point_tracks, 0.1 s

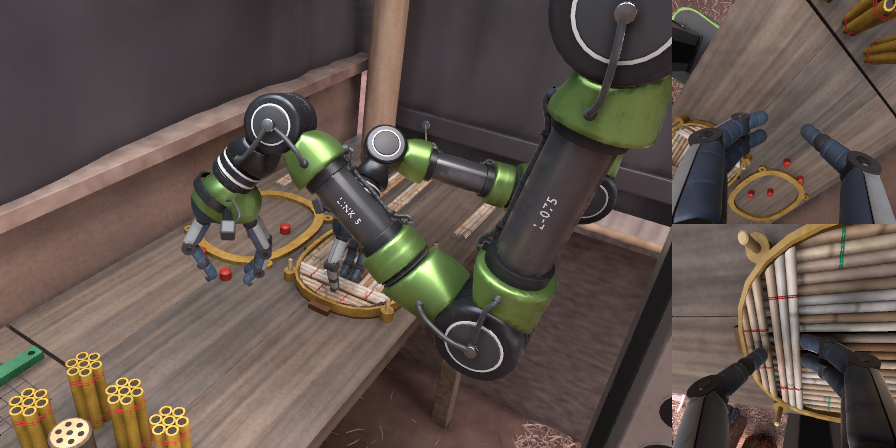R 12 95 1063, -16 92 37, 49 -25 84, 35, tips 0 -27 145, 12 26 146, -12 26 146. L -149 65 842, -5 85 53, -100 0 -10, 36, tips 0 27 145, 12 -26 147, -12 -26 146. Base. Camera 675, 5 -85 -53
0: (352.9, 214.4, 1.019)
1: (333.8, 281.7, 1.040)
2: (348.8, 271.6, 1.086)
3: (0.000, -0.027, 0.145)
4: (0.012, 0.026, 0.146)
5: (-0.012, 0.026, 0.146)
10: (225.6, 195.1, 0.779)
11: (209.0, 269.5, 0.839)
12: (249.2, 269.3, 0.845)
13: (0.000, 0.027, 0.145)
14: (0.012, -0.026, 0.147)
15: (-0.012, -0.026, 0.146)
base: (0.000, 0.000, 0.000)

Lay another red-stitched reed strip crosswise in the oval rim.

0: (351.6, 216.0, 1.015)
1: (332.2, 283.5, 1.036)
2: (347.4, 273.4, 1.082)
3: (0.000, -0.027, 0.146)
5: (-0.012, 0.025, 0.146)
10: (225.6, 195.1, 0.779)
11: (208.9, 269.4, 0.839)
12: (249.3, 269.3, 0.845)
13: (0.000, 0.026, 0.145)
15: (-0.012, -0.027, 0.147)
